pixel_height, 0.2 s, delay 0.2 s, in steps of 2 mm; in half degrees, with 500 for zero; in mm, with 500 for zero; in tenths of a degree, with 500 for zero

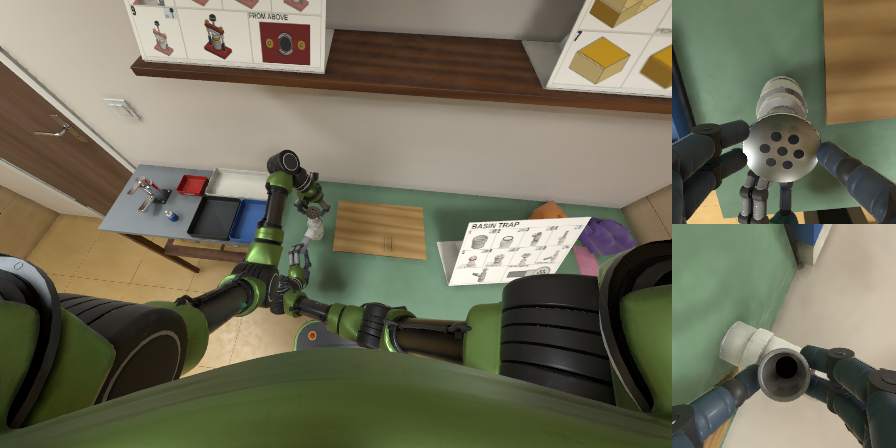R -132 877 338, 4 20 98, -46 -86 20, 24, tips 0 -21 145, 12 20 147, -12 19 146. L -84 758 445, 1 100 -2, 95 -2 -30, 48, tips 0 32 145, 12 -33 146, -12 -34 146. Base. Camera 1764, 0 89 46, 100 0 0

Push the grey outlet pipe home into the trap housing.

R302248443500500500485t500511497i500489497m500491497 L312210503500500500485t500485496i500512498m500513498 B500500500
